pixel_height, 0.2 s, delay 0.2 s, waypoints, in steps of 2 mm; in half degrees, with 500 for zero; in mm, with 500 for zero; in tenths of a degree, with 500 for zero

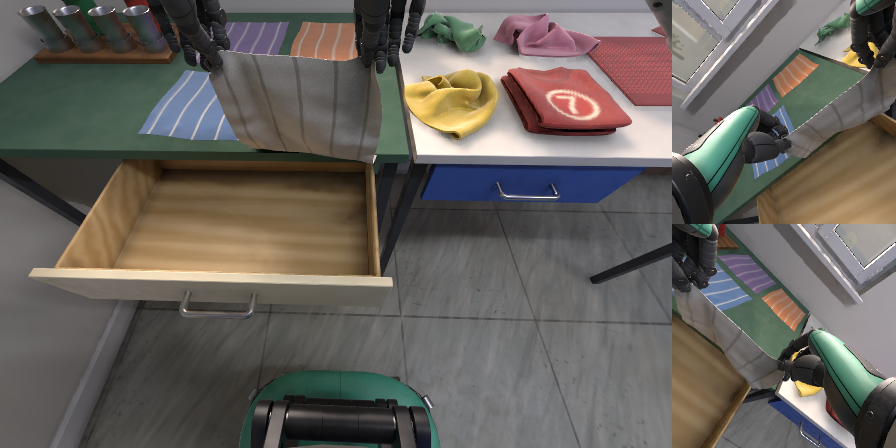R 40 163 326, 0 100 10, -11 -9 99, 0, tips 18 57 122, 21 65 126, 4 42 123, -12 50 121, -28 52 110. L -152 162 331, 1 100 10, -16 10 -98, 0, tips 18 -53 122, 22 -62 125, 5 -49 126, -13 -48 121, -27 -51 109. Base. Camera 1151, -1 85 52, 100 1 0

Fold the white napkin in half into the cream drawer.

R346070492496500500501t500513493i500487496m501500499r500501500l500501500 L184068493495500501501t500484492i499512496m500508495r500499500l500500500 B500500500
